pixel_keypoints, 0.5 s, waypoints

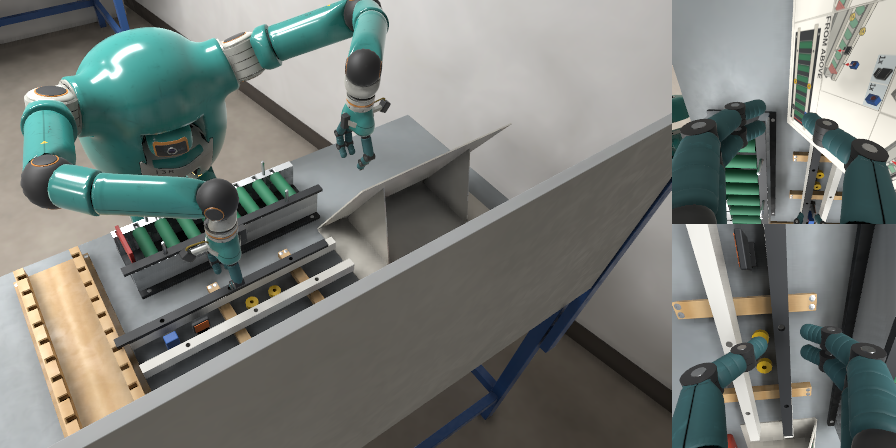R -223 105 1080, -9 63 78, -56 -68 48, 32, tips 0 -25 145, 12 24 146, -12 24 146. L 42 -154 1208, -5 66 75, 54 65 -53, 35, tips 0 27 145, 12 -25 147, -12 -26 147. Base. Camera 984, 5 -66 -75

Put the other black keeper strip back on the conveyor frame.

R390543530397602531390583524t500510500i500490500m500490500 L522336500523409502512390499t500500500i500500500m500500500 B500500500
